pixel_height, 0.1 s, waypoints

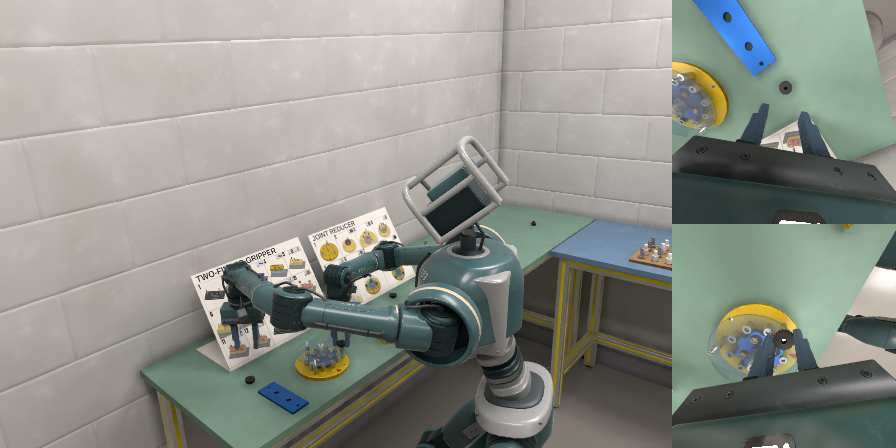R -32 796 1335, 1 100 1, 97 0 -25, 26. L -291 741 1259, 0 100 0, -100 0 3, 42. Base. Camera 861, -2 31 95, 100 6 0

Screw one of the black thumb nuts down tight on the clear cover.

R340340066500496500510 L246343120500501500500 B500500500
